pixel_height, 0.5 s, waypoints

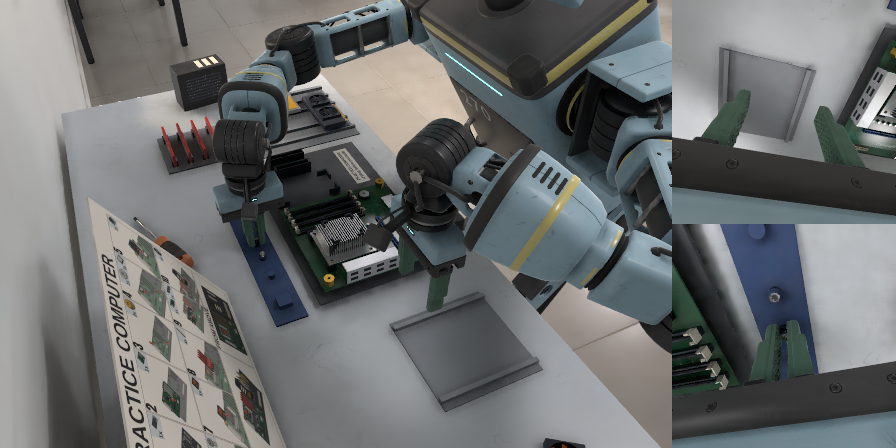R -160 704 758, 1 100 0, -92 1 -40, 8. L 105 578 527, 0 100 0, -40 0 91, 67. Base. Camera 732, -1 66 75, 100 2 0

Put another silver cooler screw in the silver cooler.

R252218072500500500497 L419282153 B500500500
